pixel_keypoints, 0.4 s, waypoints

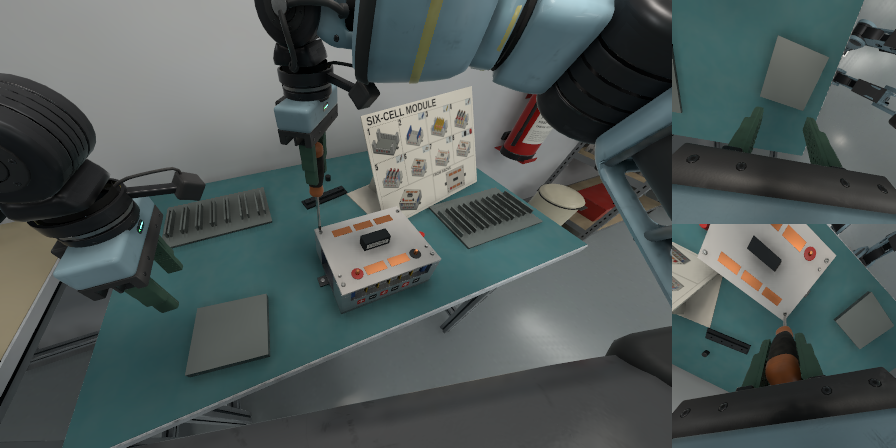R -34 -91 387, 3 69 73, -32 70 -65, 29. L -232 82 312, 0 69 72, 35 68 -64, 52. Base. Head -9 47. Camera 477, 0 -68 -73

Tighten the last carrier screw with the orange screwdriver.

R472306502476415478483423530 L269497500330621499336555500 B500501500 E501500
